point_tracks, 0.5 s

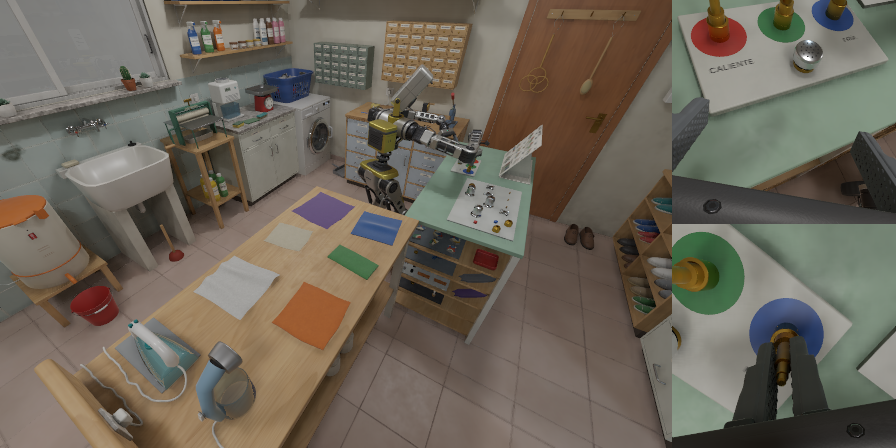R 924 -415 1917, 15 74 66, 32 60 -74, 11. L 867 -598 2104, 33 93 -15, -90 27 -34, 110. Base. Camera 1797, 1 -78 -63
0: (473.0, 146.3, 1.837)
1: (468.4, 161.4, 1.928)
2: (471.5, 163.4, 1.905)
10: (444.1, 129.4, 2.122)
11: (443.7, 145.0, 2.082)
12: (456.9, 142.0, 2.126)
base: (0.000, 0.000, 0.000)

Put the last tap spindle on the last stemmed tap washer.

0: (472.8, 146.9, 1.840)
1: (467.6, 161.4, 1.936)
2: (472.1, 164.4, 1.902)
